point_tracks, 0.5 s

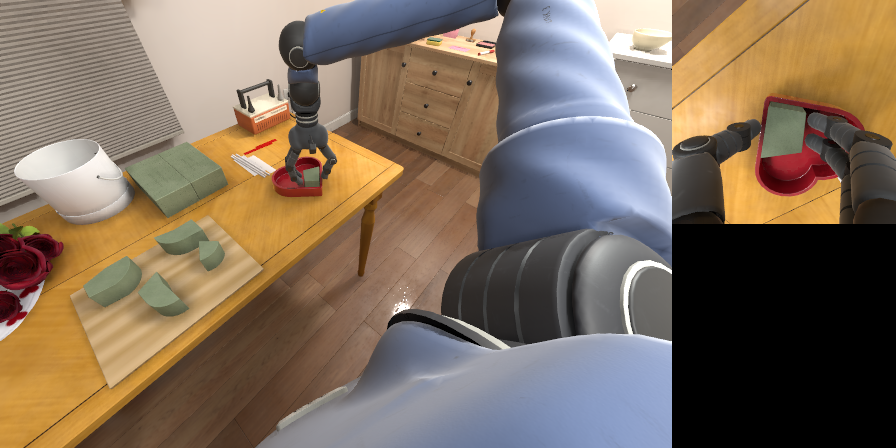R -79 -158 835, 0 66 75, -99 12 -11, 60, tips 0 -42 177, 15 40 178, -15 41 178. Camera 1343, 0 -66 -75
0: (307.8, 140.3, 0.745)
1: (322.9, 172.6, 0.839)
2: (298.1, 175.1, 0.830)
3: (0.000, -0.042, 0.177)
4: (0.015, 0.040, 0.178)
5: (-0.015, 0.041, 0.178)

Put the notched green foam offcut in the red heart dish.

0: (299.9, 123.8, 0.694)
1: (319.6, 159.0, 0.792)
2: (287.6, 163.9, 0.775)
3: (0.000, -0.051, 0.177)
4: (0.015, 0.049, 0.178)
5: (-0.015, 0.050, 0.178)
